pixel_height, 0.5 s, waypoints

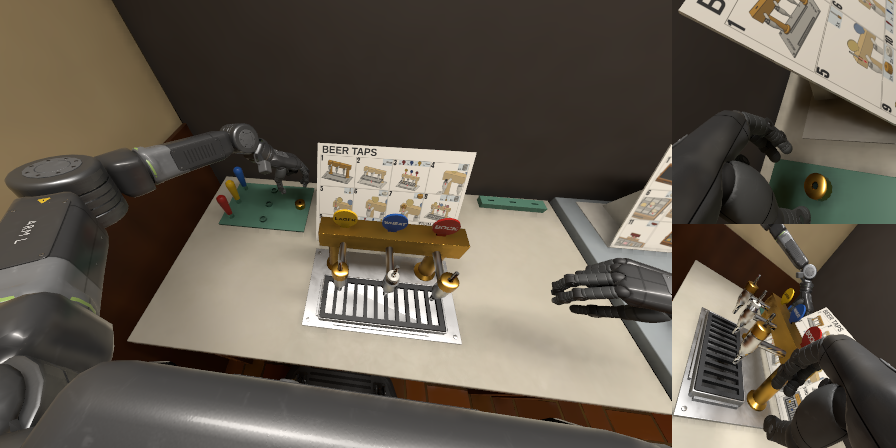R 412 400 127, -36 91 18, -82 -40 41, 26, tips 15 26 124, 24 67 126, 7 68 126, -10 40 66, -21 39 60. L -138 502 531, 0 100 -1, -85 0 -53, 55, tips 15 -12 124, 24 -82 125, 6 -81 125, -10 -40 66, -21 -39 59. Base. Head 7 52. Camera 622, 0 80 60, 100 0 0

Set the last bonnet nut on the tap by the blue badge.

R570301222500500500501t500499500i500499500m500500500r500500500l500500500 L298199041501500500501t500500500r500500499l500500500 B500500500 E499500
